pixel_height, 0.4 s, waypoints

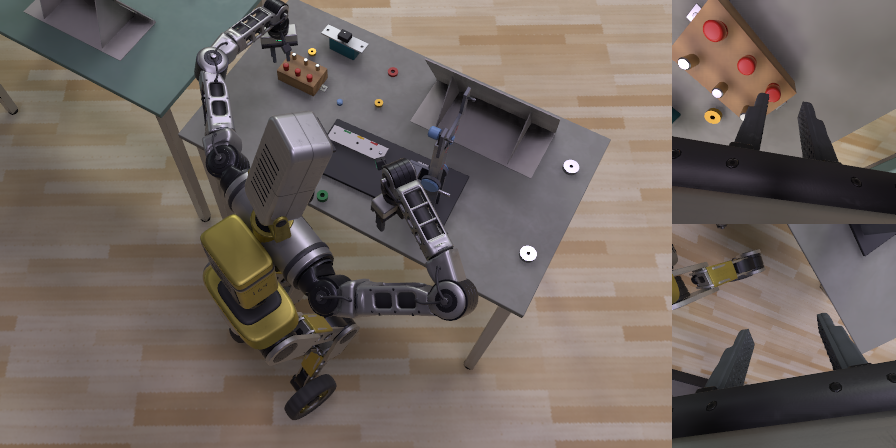R 123 1492 752, 0 100 0, 80 0 60, 66. L -192 1708 1432, 0 100 0, -99 0 -12, 32. Base. Camera 1826, -1 90 44, 100 1 0

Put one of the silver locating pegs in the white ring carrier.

R392217334500500500500 L280057118500500500500 B516499423
